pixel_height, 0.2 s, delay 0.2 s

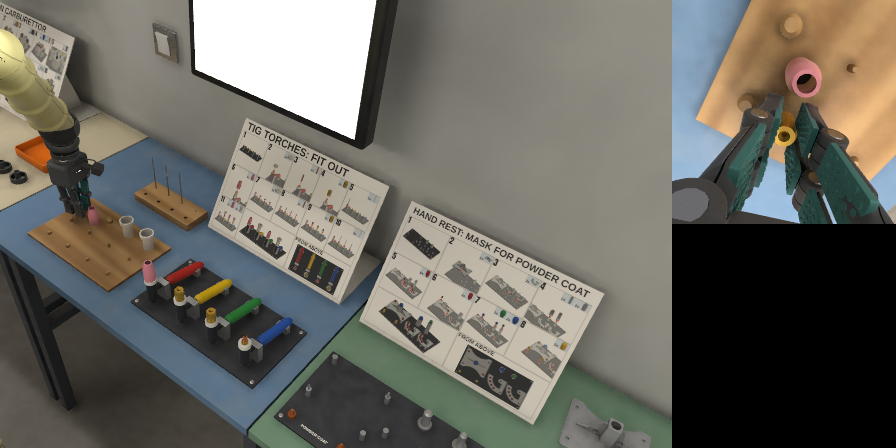R -558 981 1153, 0 100 0, -35 0 -94, 15. Base. Camera 1026, 6 64 76, 100 -10 0

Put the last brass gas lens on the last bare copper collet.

R073186108500500500494 B500500500
